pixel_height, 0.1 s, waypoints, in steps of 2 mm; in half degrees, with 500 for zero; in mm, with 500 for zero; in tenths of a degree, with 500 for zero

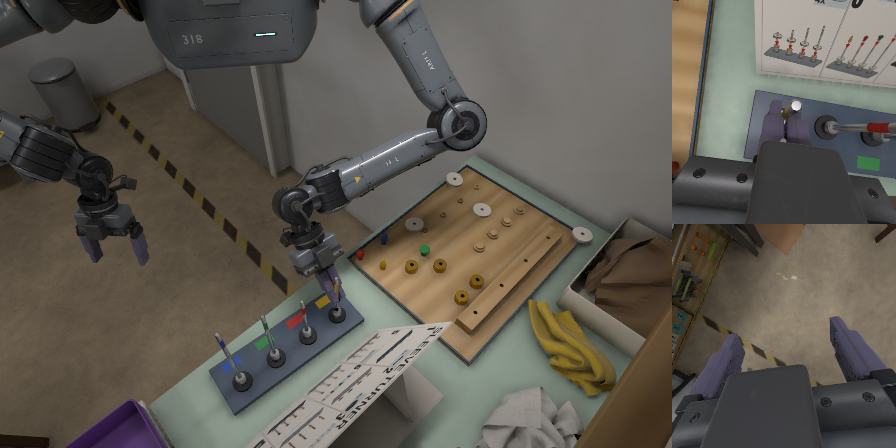R -481 739 528, -2 97 -25, -100 0 8, 94. L -18 774 450, 39 77 -50, -79 0 -61, 7. Base. Camera 1632, -2 77 64, 100 2 0

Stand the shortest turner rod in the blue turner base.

R119255447501499500500 L334294427500500500493 B500500500
